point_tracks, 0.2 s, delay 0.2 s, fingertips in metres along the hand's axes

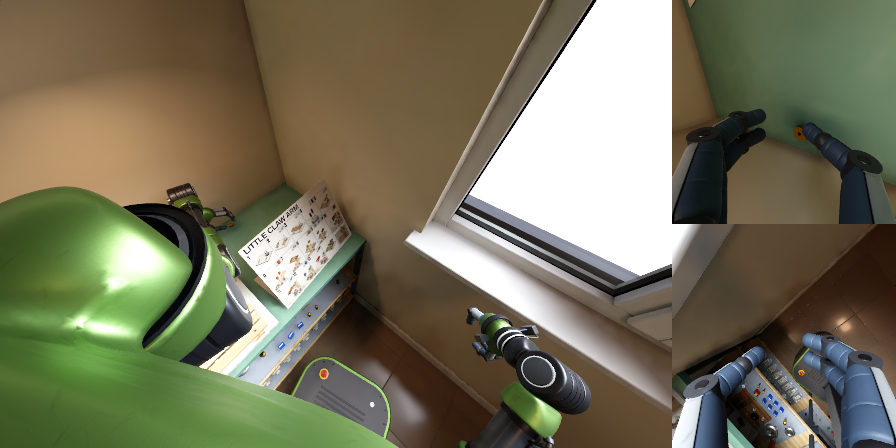R 386 301 618, 13 41 90, 21 88 -43, 41, tips 0 -30 145, 12 28 147, -12 29 147. L -478 -7 981, 41 16 90, -65 75 16, 40, tips 0 29 146, 12 -28 147, -12 -28 147. Base. Camera 1655, 0 -61 -79
0: (497.5, 333.3, 0.510)
1: (469.6, 320.1, 0.631)
2: (480.2, 344.3, 0.605)
3 thumb: (0.000, -0.030, 0.145)
4 index: (0.012, 0.028, 0.147)
5 middle: (-0.012, 0.029, 0.147)
10: (199.8, 216.2, 0.874)
11: (222.1, 226.5, 0.986)
12: (229.9, 216.3, 0.977)
13 thumb: (0.000, 0.029, 0.146)
14 index: (0.012, -0.028, 0.147)
15 middle: (-0.012, -0.028, 0.147)
base: (0.000, 0.000, 0.000)

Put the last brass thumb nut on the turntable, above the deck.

0: (497.6, 333.4, 0.510)
1: (469.6, 320.1, 0.631)
2: (480.3, 344.4, 0.605)
3 thumb: (0.000, -0.029, 0.145)
4 index: (0.012, 0.029, 0.147)
10: (206.6, 206.6, 0.895)
11: (219.4, 223.0, 1.000)
12: (230.5, 214.6, 1.008)
13 thumb: (0.000, 0.028, 0.146)
base: (0.000, 0.000, -0.001)
